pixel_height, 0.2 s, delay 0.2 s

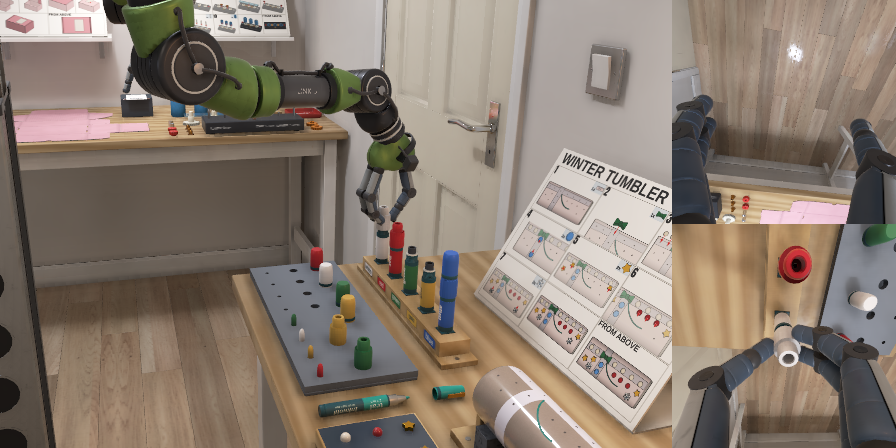R 98 406 1219, -6 100 -2, -88 -6 -46, 16, tips 0 -16 144, 12 16 146, -12 17 146. L -472 281 1875, 0 100 0, -93 0 -36, 126, tips 0 75 145, 12 -74 147, -12 -74 147. Base. Camera 519, 1 33 94, 100 -2 0

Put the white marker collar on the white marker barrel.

R384216107500500500485t500509497i500492497m500488496 L155086238500500500500 B500500500
